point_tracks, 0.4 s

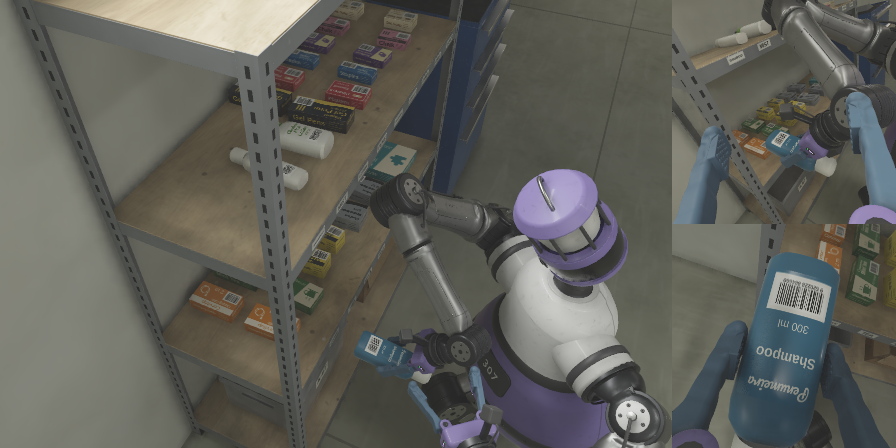R 121 295 1283, -68 27 68, 36 -69 63, 62. L 190 279 1012, -25 -65 72, 97 -18 18, 100. Camera 1404, 0 -69 -72
0: (432.2, 349.2, 1.201)
1: (383.6, 371.1, 1.257)
2: (394.8, 340.4, 1.309)
10: (472.2, 445.3, 0.926)
11: (475.0, 374.3, 1.022)
12: (411.1, 389.6, 1.001)

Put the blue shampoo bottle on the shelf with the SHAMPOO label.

0: (432.1, 315.7, 1.145)
1: (379.9, 336.3, 1.202)
2: (390.7, 309.3, 1.248)
10: (472.3, 445.1, 0.926)
11: (475.1, 374.1, 1.022)
12: (411.2, 389.5, 1.001)
